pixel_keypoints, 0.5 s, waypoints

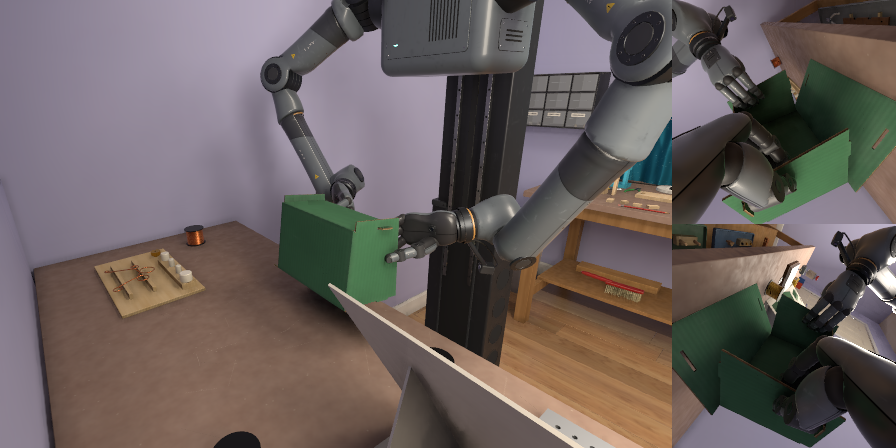R -44 2 843, -76 39 -52, 63 24 -74, 0, tips 17 42 122, 24 55 123, 6 55 124, -13 56 121. L 92 57 681, -76 40 -51, 62 25 -74, 0, tips 17 -38 123, 24 -52 123, 6 -52 123, -13 -52 121. Base. Camera 445, -2 -94 -34

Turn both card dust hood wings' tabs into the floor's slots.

R518495514476518510481521511t506530484i499483492m500491496r500497499 L590534520552572515544567515t507468483i499514493m500509496r501509496 B500500500
